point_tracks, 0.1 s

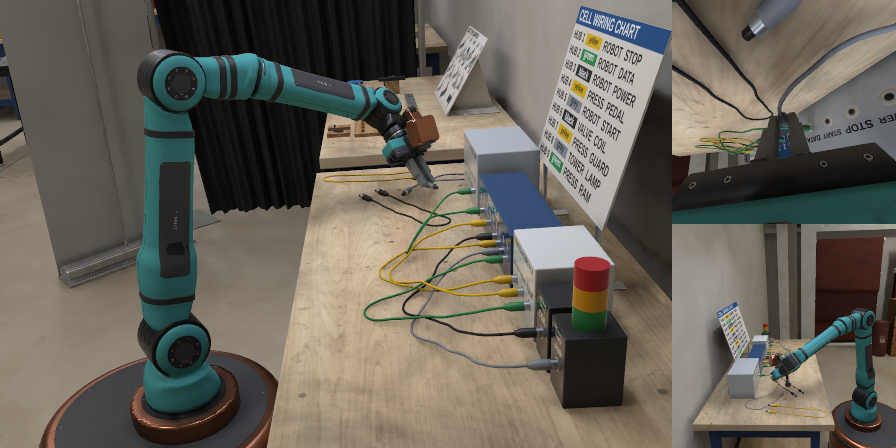R 219 -106 1700, 47 83 -29, 80 -28 53, 14. Base. Camera 608, -8 -93 -37
0: (400.4, 140.1, 1.734)
1: (420.1, 181.2, 1.691)
2: (430.2, 177.8, 1.709)
base: (0.000, 0.000, 0.000)

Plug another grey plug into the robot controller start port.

0: (398.5, 141.2, 1.719)
1: (425.9, 180.1, 1.688)
2: (430.6, 177.8, 1.702)
